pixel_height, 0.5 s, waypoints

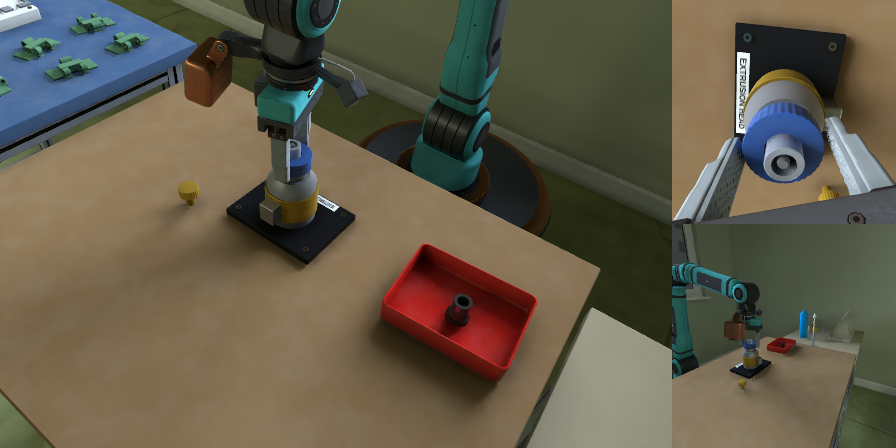R -29 444 555, 0 100 0, -31 0 -95, 64. Camera 563, 5 72 69, 100 -7 0

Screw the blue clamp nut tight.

R291156119500357500500
